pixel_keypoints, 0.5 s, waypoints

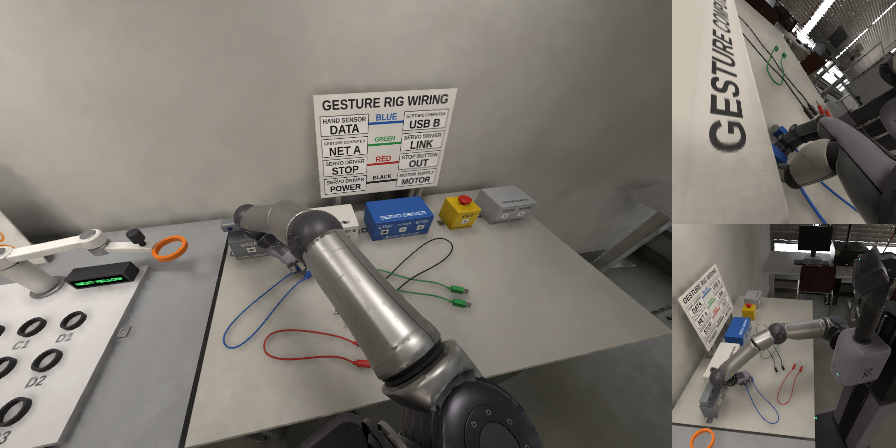R -111 126 661, 17 68 72, 81 32 -49, 12, tips 13 28 103, 20 52 105, 5 53 105, -8 34 55. Base. Camera 559, 0 -72 -69

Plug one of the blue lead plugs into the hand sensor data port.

R447521489459558486464562494t502517493i499490497m499490496r500500496
